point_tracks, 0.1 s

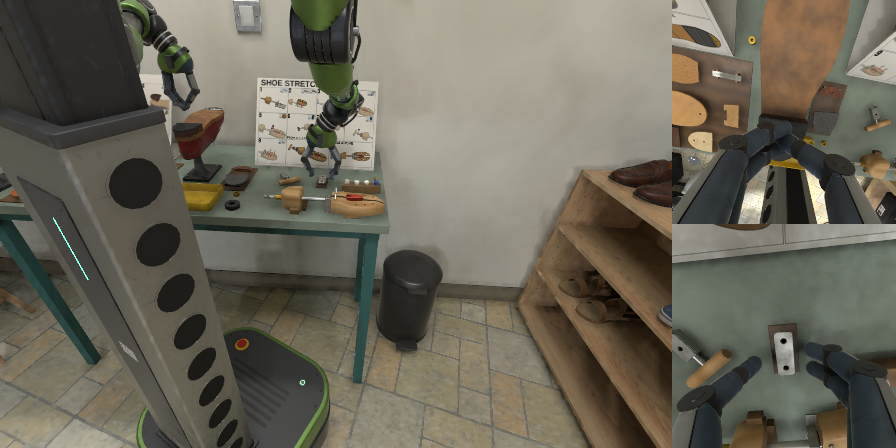R -45 -163 1006, -2 83 56, 100 5 -4, 47, tips 0 -33 146, 12 30 146, -12 31 147. L -440 -348 929, -2 83 56, 100 0 3, 0, tips 0 0 142, 12 0 145, -12 -2 145. Base. Camera 1265, 2 -83 -56
0: (320.6, 134.1, 0.939)
1: (310.4, 171.0, 1.008)
2: (331.4, 171.9, 1.005)
3: (0.000, -0.033, 0.146)
4: (0.012, 0.030, 0.146)
5: (-0.012, 0.031, 0.147)
10: (173.8, 57.8, 0.862)
11: (188.0, 103.9, 0.929)
12: (181.1, 103.8, 0.928)
13: (0.000, 0.000, 0.142)
14: (0.012, 0.000, 0.145)
15: (-0.012, -0.002, 0.145)
base: (0.000, 0.000, 0.000)

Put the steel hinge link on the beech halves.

0: (320.6, 136.3, 0.944)
1: (311.6, 172.9, 1.012)
2: (330.2, 173.7, 1.009)
3: (0.000, -0.029, 0.146)
4: (0.012, 0.028, 0.146)
5: (-0.012, 0.029, 0.147)
10: (173.8, 57.8, 0.862)
11: (188.1, 103.9, 0.929)
12: (181.0, 103.8, 0.928)
13: (0.000, -0.019, 0.130)
14: (0.012, 0.017, 0.135)
15: (-0.012, 0.015, 0.136)
